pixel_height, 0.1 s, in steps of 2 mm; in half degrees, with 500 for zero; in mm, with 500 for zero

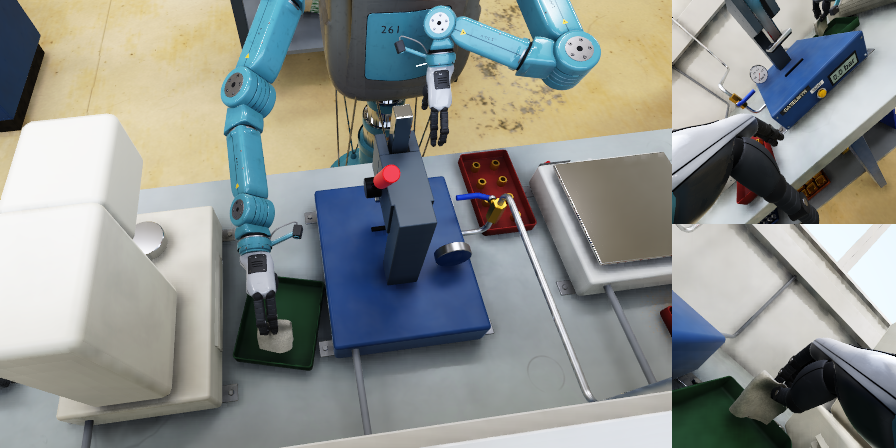R -137 809 258, 9 73 -68, 9 -69 -72, 0, tips 16 41 123, 21 56 125, 4 55 124. L 212 802 753, 0 100 0, -13 0 99, 96, tips 15 12 123, 21 -106 124, 4 -106 125. Camera 1776, -2 86 51, 100 2 0

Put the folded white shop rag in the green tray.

R273334476499500500500t500507498i499493498m500498499 L429122487
